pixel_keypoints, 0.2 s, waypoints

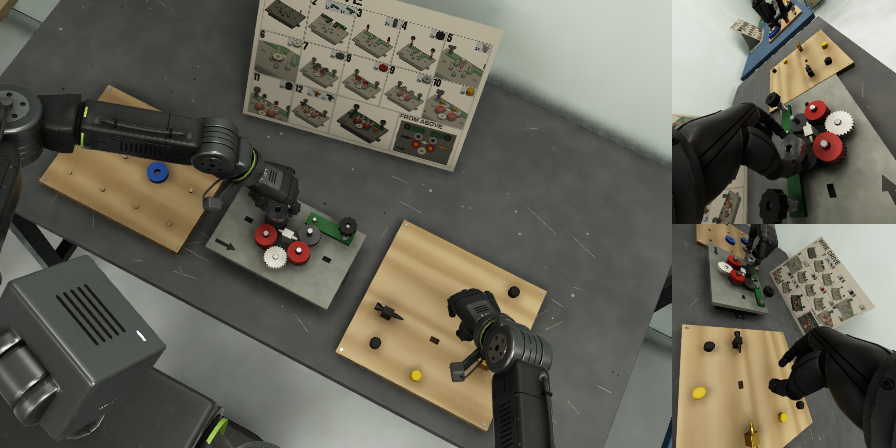R 192 157 1298, -8 36 93, -30 -90 32, 11, tips 13 23 104, 13 56 106, 5 36 63, -8 34 55, -18 33 50. L -99 -26 1397, -5 37 93, -99 -17 1, 21, tips 13 -16 105, 13 -61 105, 5 -38 53, -8 -35 47, -19 -35 42. Base. Camera 1396, 8 -36 -93

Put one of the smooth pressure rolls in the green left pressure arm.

R637615500621657501616634499t500500500i500500500m499501500r500500500l500500500 L440433502434475502448478502t501486498i501514497m500500500r500501501l500500500 B500500500
